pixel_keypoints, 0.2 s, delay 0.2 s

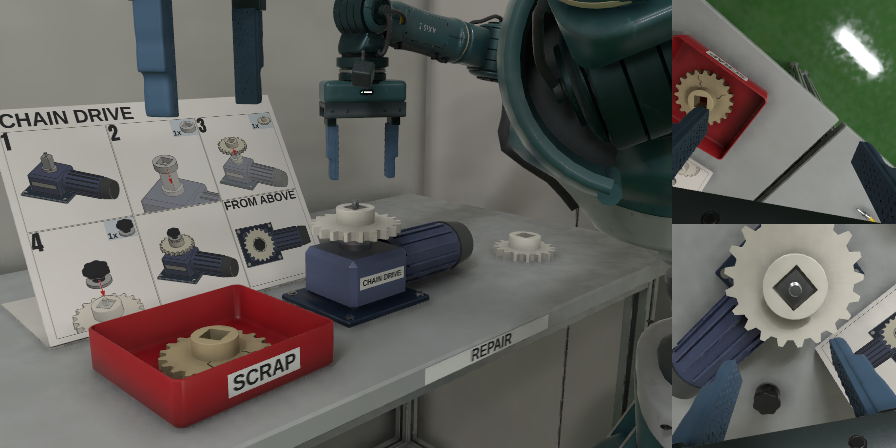R 36 -75 948, 0 97 24, -98 5 -19, 68. L -94 -97 507, 1 97 25, -36 23 -90, 110. Base. Camera 1183, -1 -97 -25

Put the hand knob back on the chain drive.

R532295568556415577506422554 B500500500
